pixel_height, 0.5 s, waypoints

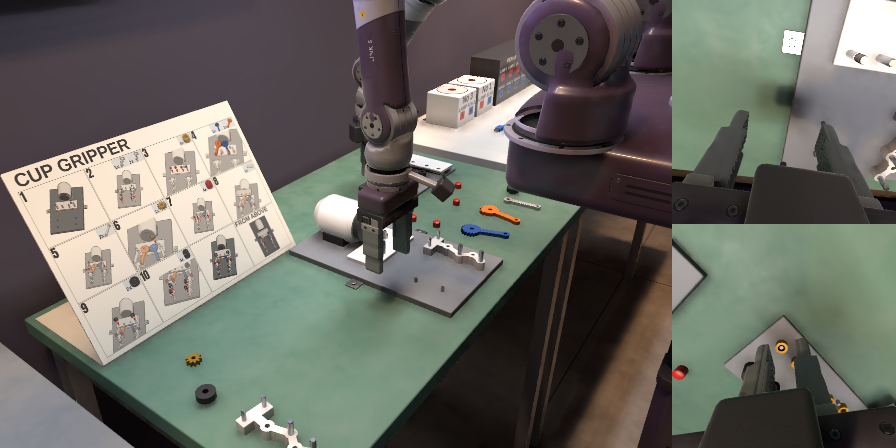R 65 510 1197, -1 100 0, -38 0 92, 22. L 71 485 804, 1 100 0, 64 -1 77, 64. Base. Camera 571, -1 47 88, 100 2 0

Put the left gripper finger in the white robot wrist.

R370171062500500500500 L317313084499506501500 B500500500
